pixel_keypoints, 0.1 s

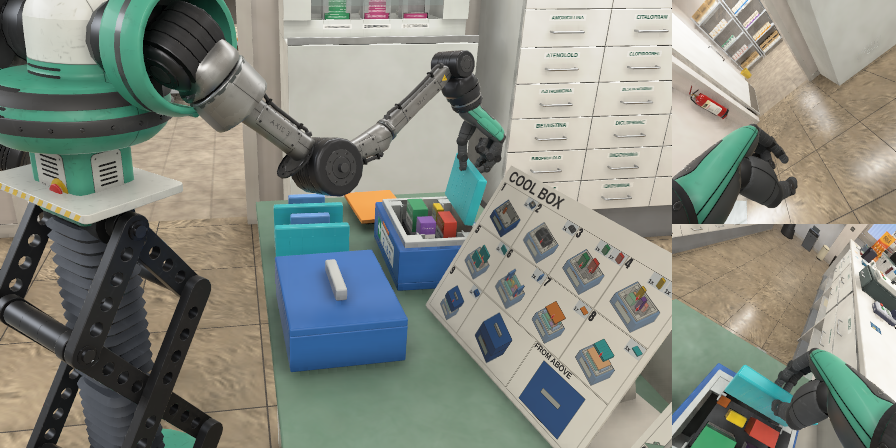R 276 -118 1281, -20 87 46, 97 12 19, 14, tips 15 30 124, 24 59 126, 6 59 125, -10 42 56, -22 41 51. L -625 -267 1686, -1 91 41, 17 40 -90, 11, tips 16 -28 124, 15 -66 126, 6 -43 74, -10 -40 66, -21 -40 60. Base. Camera 630, 1 -91 -41

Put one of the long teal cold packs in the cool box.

R652330500629412502639414500t503529488i498485494m499487494r500499501l500500500 L261283500266351502268349498t500500500i500500500m500500500r500500500l500500500
